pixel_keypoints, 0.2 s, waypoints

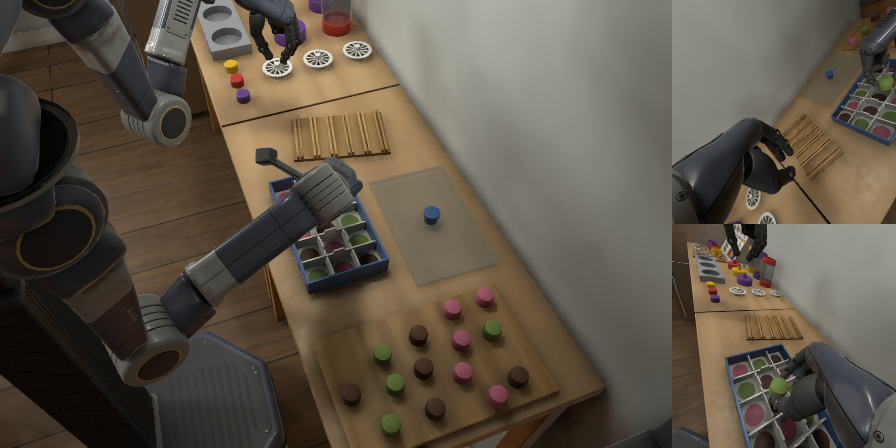R -33 -45 988, -26 41 87, 47 -74 49, 12, tips 15 28 124, 15 67 125, 6 43 71, -10 41 63, -21 39 57. L -114 -326 1062, 0 61 79, -100 -4 3, 13, tips 15 -33 124, 24 -61 126, 6 -61 126, -10 -40 66, -22 -39 59. Base. Camera 852, 0 -61 -79

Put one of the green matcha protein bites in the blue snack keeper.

R489359569471418565477406558t500504499i500497499m500500500r500499500l500500500 L434159500430246501450247500t500500500i500501500m500501499r500500500l500500500 B500500500
